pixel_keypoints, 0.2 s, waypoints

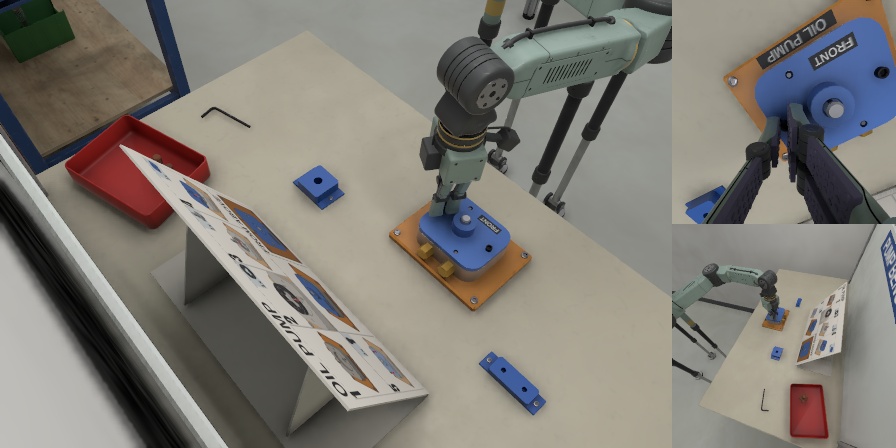R 165 -34 863, 1 57 82, 17 81 -57, 6. Base. Camera 766, -1 -57 -82

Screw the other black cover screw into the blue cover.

R619386502608455502604476500
